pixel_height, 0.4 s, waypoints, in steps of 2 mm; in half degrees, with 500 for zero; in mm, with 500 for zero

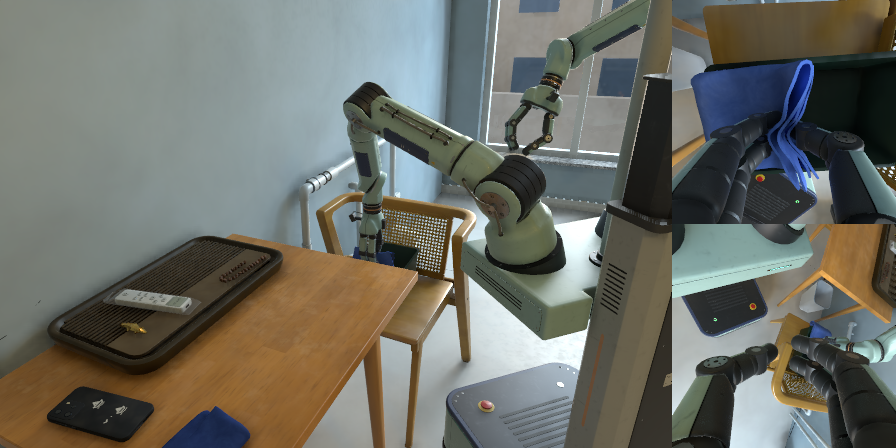R 521 391 1387, -43 86 -26, -90 -39 19, 16, tips 0 -19 176, 15 19 178, -15 19 178. L 97 789 1469, 1 100 0, 46 0 89, 0, tips 0 14 177, 15 -9 179, -15 -9 179. Camera 1384, -1 41 91, 100 4 0

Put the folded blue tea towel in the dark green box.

R520145496500500500499t500500500i500500500m500500500 L382266263509500496499t500486494i500512495m500511495
